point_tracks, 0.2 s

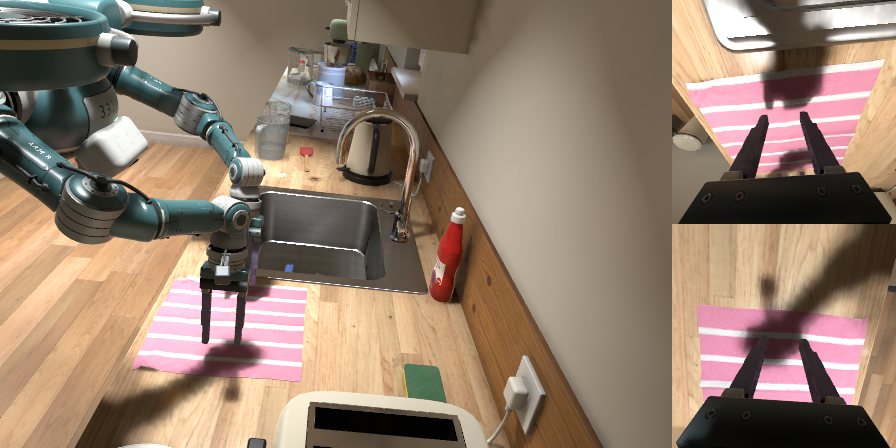R -206 205 927, -11 96 25, -99 -10 -6, 46. L -207 116 1098, -10 97 20, 99 9 5, 46. Camera 1576, 11 -89 -45
0: (224.7, 274.2, 0.896)
1: (239.1, 338.0, 0.929)
2: (202.5, 334.8, 0.925)
10: (241.9, 222.7, 1.073)
11: (253.7, 278.8, 1.099)
12: (222.7, 276.0, 1.096)

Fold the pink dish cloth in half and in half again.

0: (224.7, 275.9, 0.898)
1: (239.1, 339.5, 0.930)
2: (202.5, 336.4, 0.927)
10: (241.9, 224.4, 1.075)
11: (253.6, 280.4, 1.101)
12: (222.7, 277.6, 1.098)
